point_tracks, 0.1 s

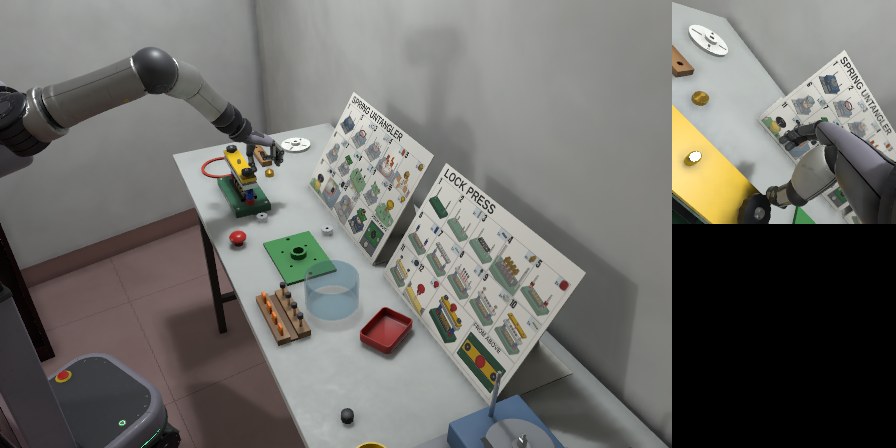R -194 -161 1582, 5 82 56, 92 -26 30, 53, tips 0 10 103, 20 76 106, 5 75 105, -8 34 55. Base. Camera 887, -2 -82 -57
0: (257.8, 122.3, 1.514)
1: (250.1, 166.4, 1.571)
2: (276.1, 160.2, 1.593)
3: (0.000, 0.010, 0.103)
4: (0.020, 0.076, 0.106)
5: (0.005, 0.075, 0.105)
6: (-0.008, 0.034, 0.055)
base: (0.000, 0.000, 0.000)

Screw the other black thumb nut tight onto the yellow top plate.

0: (255.8, 121.9, 1.519)
1: (250.0, 165.5, 1.577)
2: (272.4, 160.1, 1.596)
3: (0.011, 0.014, 0.105)
4: (0.020, 0.066, 0.106)
5: (0.006, 0.070, 0.105)
